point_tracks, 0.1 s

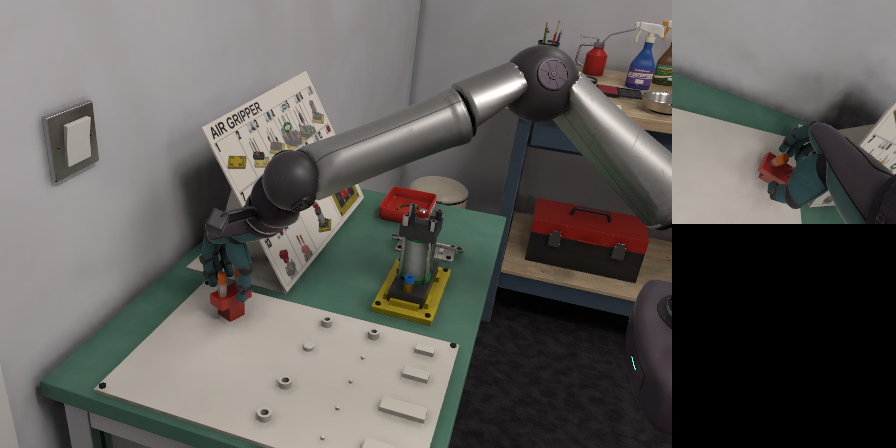R -163 93 967, -7 89 45, -74 -35 58, 45, tips 15 17 124, 21 77 126, 4 78 125, -12 78 122, -27 80 109. Base. Camera 588, 6 -89 -46
0: (226.7, 213.5, 0.913)
1: (241.5, 293.5, 0.948)
2: (214.0, 276.0, 0.986)
3: (0.015, 0.017, 0.124)
4: (0.021, 0.077, 0.126)
5: (0.004, 0.078, 0.125)
6: (-0.012, 0.078, 0.122)
7: (-0.027, 0.080, 0.109)
base: (0.000, 0.000, 0.000)

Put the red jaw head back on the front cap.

0: (226.6, 221.1, 0.918)
1: (241.4, 300.4, 0.953)
2: (213.8, 282.6, 0.991)
5: (0.004, 0.077, 0.125)
7: (-0.027, 0.080, 0.110)
